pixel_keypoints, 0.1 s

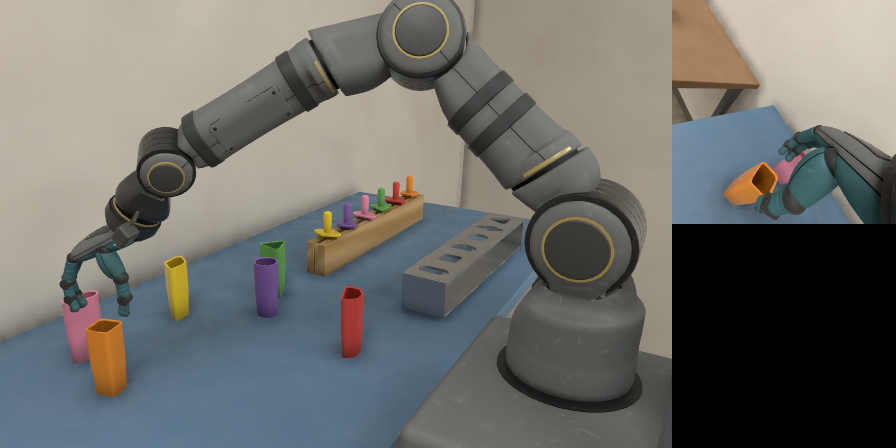R -299 102 748, 0 95 31, -96 -9 27, 54, tips 13 6 105, 20 73 106, 5 73 105. Base. Camera 452, 1 -95 -30

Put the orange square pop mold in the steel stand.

R253486503292626502240615503t500500500i500500500m500499500
